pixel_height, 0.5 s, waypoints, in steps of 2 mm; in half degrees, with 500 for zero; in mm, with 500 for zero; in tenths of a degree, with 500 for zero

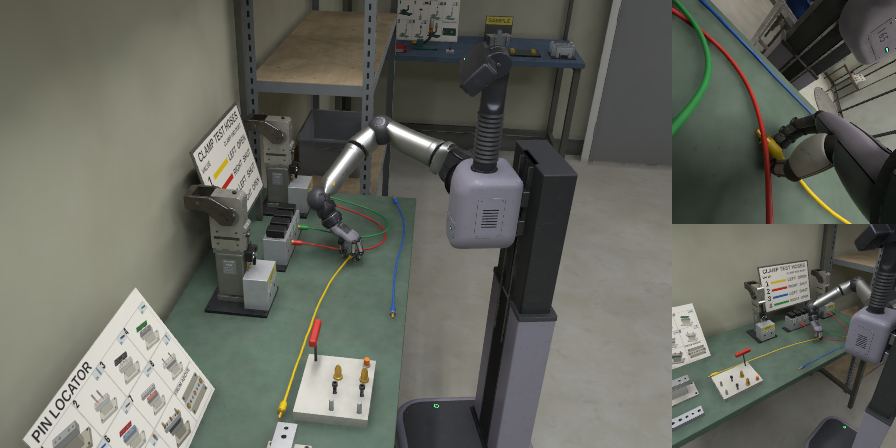R 50 1031 1685, 1 100 -1, 91 -1 -42, 23, tips 12 22 105, 20 57 105, 5 58 105, -8 34 55. Base. Camera 1893, 0 48 88, 100 -1 0

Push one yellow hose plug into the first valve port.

R349256430500500499477t501508500i499491500m500491500r500500500 B500500500
